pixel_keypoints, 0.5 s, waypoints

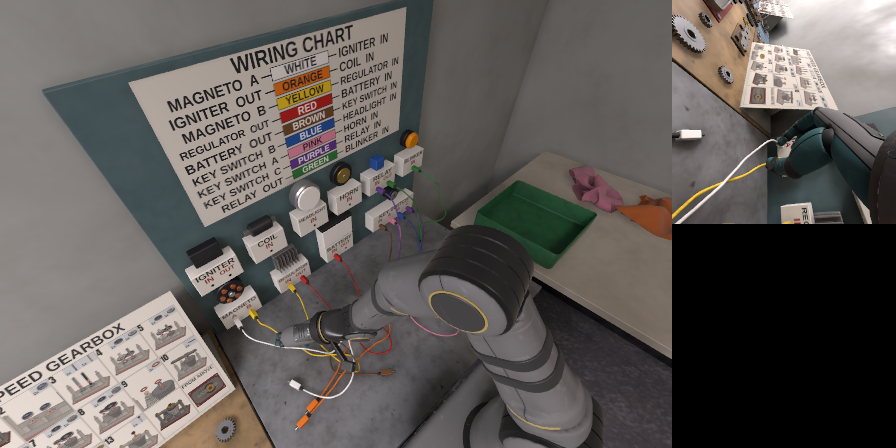R -107 270 703, -27 42 87, -96 -3 -28, 12, tips 13 22 104, 13 57 106, 5 36 62. Base. Camera 800, -8 -72 -69

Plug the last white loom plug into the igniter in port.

R478713461455699456447712447t500500500i500500500m500500499 B500501500
